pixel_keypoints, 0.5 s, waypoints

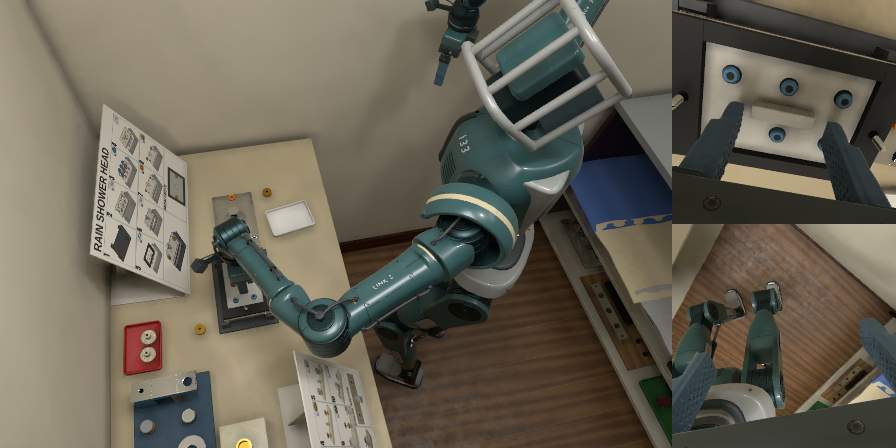R 279 -396 1253, -6 52 85, 46 -75 48, 110. L -230 129 1215, -6 51 86, -23 -84 49, 60. Base. Camera 1195, 6 -52 -85

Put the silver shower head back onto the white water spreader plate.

R623202500 L395488522398508517402544522 B500500500
